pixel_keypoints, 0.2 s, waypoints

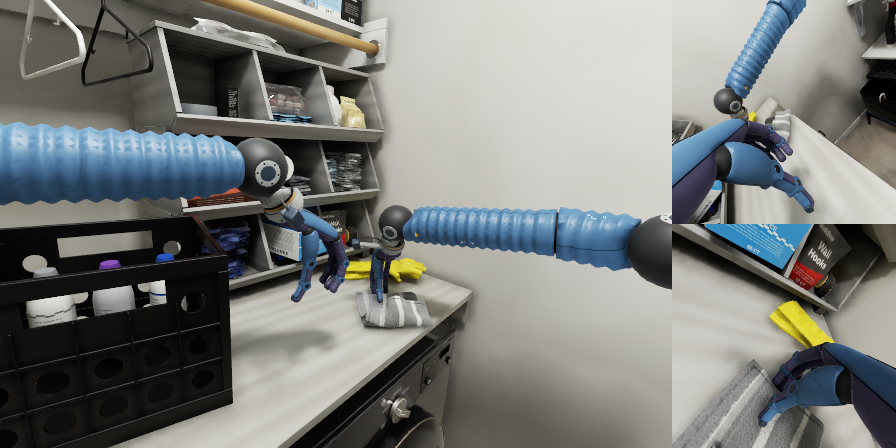R 119 195 942, -4 99 12, -4 -12 99, 37, tips 15 15 144, 23 67 142, 6 66 142, -10 67 137. L -38 114 601, -5 97 25, -78 12 -62, 58, tips 15 -5 144, 23 -78 142, 6 -78 142, -10 -79 138. Camera 432, 5 -97 -24

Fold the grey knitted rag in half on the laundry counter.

R544541499543609502540600493t500505500i500496500m500495500r500495500 L480497500461601503494588498t500499500i500500500m500500500r500500500
